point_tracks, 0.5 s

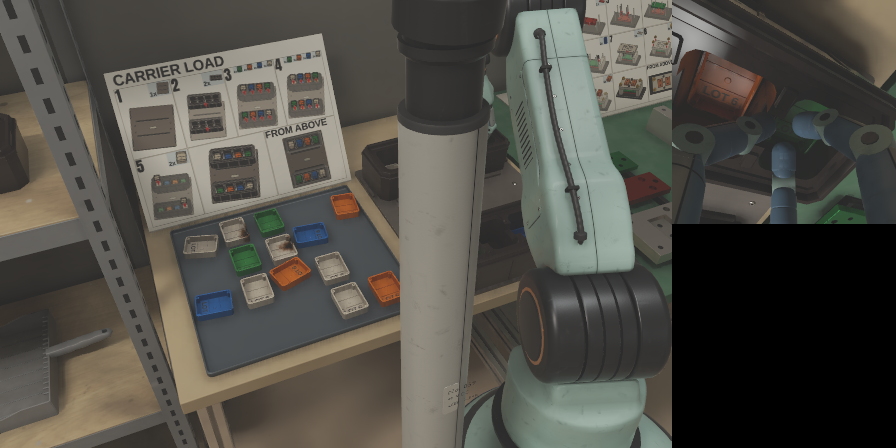R 281 -183 1209, 15 70 70, 92 -36 16, 15, tips 0 -15 146, 14 8 147, -14 8 146. Base. Camera 744, -2 -75 -67
0: (469.3, 86.4, 1.126)
1: (461.2, 138.8, 1.206)
2: (476.1, 133.2, 1.212)
3: (0.000, -0.015, 0.146)
4: (0.014, 0.008, 0.147)
5: (-0.014, 0.008, 0.146)
base: (0.000, 0.000, 0.000)

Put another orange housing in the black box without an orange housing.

0: (460.2, 75.4, 1.095)
1: (451.6, 130.3, 1.175)
2: (468.9, 123.9, 1.181)
3: (0.000, -0.018, 0.146)
4: (0.015, 0.009, 0.147)
5: (-0.015, 0.009, 0.146)
